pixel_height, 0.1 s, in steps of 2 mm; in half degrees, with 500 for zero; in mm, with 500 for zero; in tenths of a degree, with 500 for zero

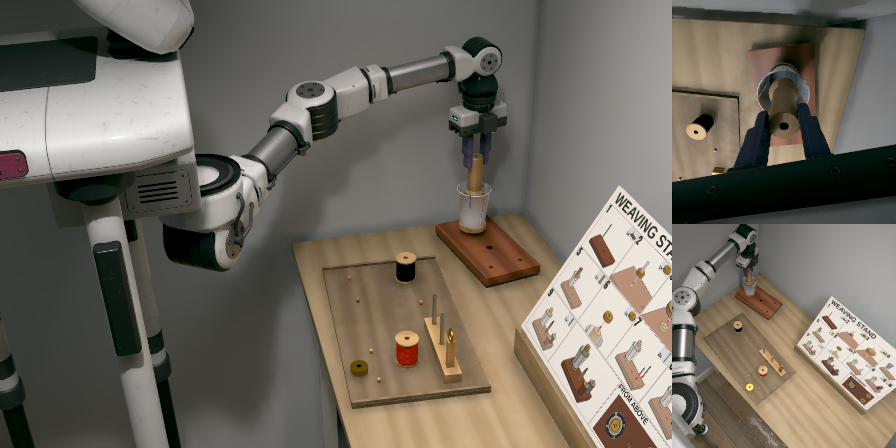R 260 819 1629, 0 100 0, 89 0 46, 29. Base. Camera 1857, -2 51 86, 100 4 0

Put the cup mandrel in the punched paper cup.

R474169506500500500497
